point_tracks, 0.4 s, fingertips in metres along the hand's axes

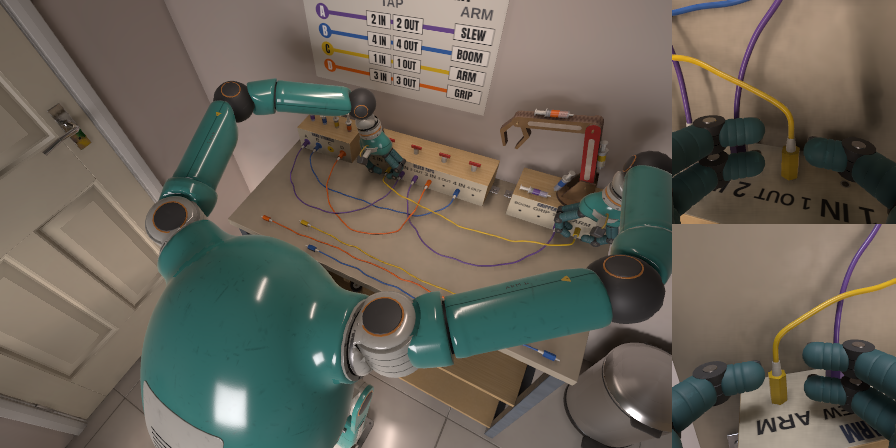R 552 29 886, -4 53 85, -85 -46 24, 23, tips 0 -20 129, 12 19 130, -12 20 130. L 141 -139 1078, 35 63 69, -78 -22 59, 23, tips 0 21 129, 12 -20 131, -12 -19 131. Base. Camera 826, -12 -60 -79
0: (606.5, 206.0, 0.784)
1: (582.4, 239.7, 0.880)
2: (563.9, 231.1, 0.891)
3 thumb: (0.000, -0.020, 0.129)
4 index: (0.012, 0.019, 0.130)
5 middle: (-0.012, 0.020, 0.130)
10: (373.3, 140.2, 0.995)
11: (378.6, 172.5, 1.090)
12: (391.7, 174.7, 1.065)
13 thumb: (0.000, 0.021, 0.129)
14 index: (0.012, -0.020, 0.131)
15 middle: (-0.012, -0.019, 0.131)
base: (0.000, 0.000, 0.000)

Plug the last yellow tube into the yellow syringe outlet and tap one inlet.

0: (602.4, 219.3, 0.741)
1: (578.7, 255.6, 0.834)
2: (560.6, 243.2, 0.850)
10: (356.0, 145.1, 0.960)
11: (360.7, 179.1, 1.055)
12: (375.4, 179.2, 1.036)
14 index: (0.012, -0.019, 0.131)
